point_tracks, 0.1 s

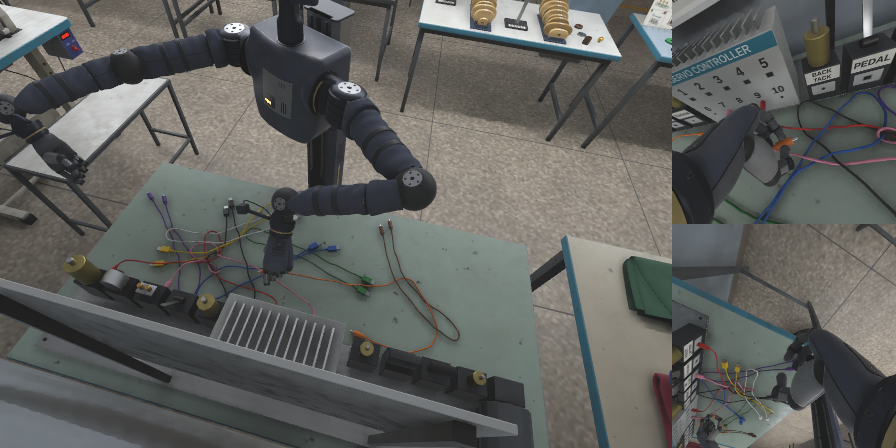R -718 -128 905, 82 56 8, -36 40 84, 10, tips 18 29 107, 18 65 108, 6 43 74, -10 41 66, -22 40 59. L -191 137 882, -31 55 77, -7 -82 56, 1, tips 18 -35 106, 18 -57 108, 6 -46 63, -10 -43 55, -22 -42 50. Base. Camera 862, 5 -57 -82
0: (43.7, 153.2, 0.896)
1: (80.0, 174.9, 0.893)
2: (83.4, 180.5, 0.918)
3: (0.018, 0.029, 0.107)
4: (0.018, 0.065, 0.108)
5: (0.006, 0.043, 0.074)
6: (-0.010, 0.041, 0.066)
7: (-0.022, 0.040, 0.059)
10: (272.6, 251.7, 0.789)
11: (266.0, 269.3, 0.888)
12: (265.6, 276.4, 0.875)
13: (0.018, -0.035, 0.106)
14: (0.018, -0.057, 0.108)
15: (0.006, -0.046, 0.063)
16: (-0.010, -0.043, 0.055)
17: (-0.022, -0.042, 0.050)
base: (0.000, 0.000, 0.000)

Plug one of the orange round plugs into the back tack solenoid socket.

0: (43.8, 153.2, 0.896)
1: (80.1, 174.8, 0.893)
2: (83.4, 180.5, 0.918)
3: (0.017, 0.028, 0.106)
4: (0.018, 0.066, 0.108)
5: (0.006, 0.044, 0.074)
10: (262.5, 248.6, 0.792)
11: (256.9, 267.0, 0.890)
12: (256.6, 273.5, 0.878)
13: (0.019, -0.042, 0.102)
14: (0.020, -0.049, 0.104)
17: (-0.021, -0.041, 0.051)
